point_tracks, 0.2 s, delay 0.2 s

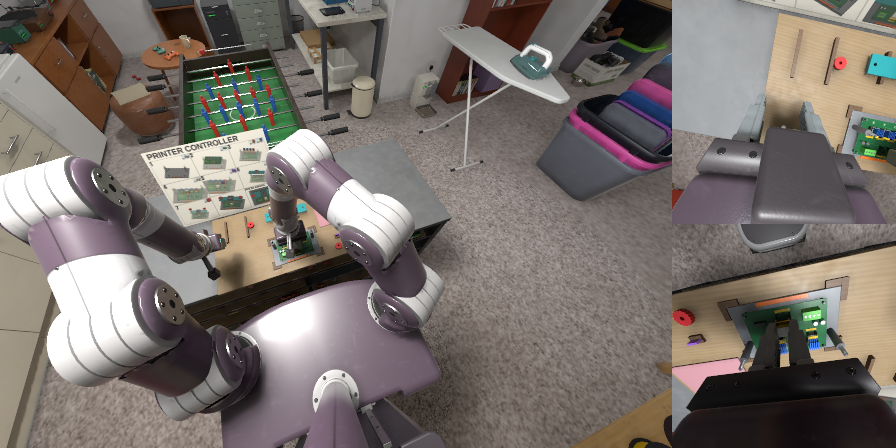R -148 78 811, -1 50 86, -94 28 -17, 17. L -405 71 742, -24 8 97, 93 -27 25, 49. Base. Camera 808, 0 -51 -86
0: (288.5, 228.6, 0.707)
1: (299.1, 243.1, 0.814)
2: (289.1, 246.1, 0.808)
10: (200.0, 245.1, 0.626)
11: (223.7, 241.5, 0.751)
12: (201.4, 247.6, 0.733)
base: (0.000, 0.000, 0.000)

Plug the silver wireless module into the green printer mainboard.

0: (288.7, 229.0, 0.709)
1: (296.9, 244.1, 0.815)
2: (291.5, 245.7, 0.811)
10: (200.1, 245.2, 0.625)
11: (223.7, 241.6, 0.750)
12: (201.4, 247.7, 0.733)
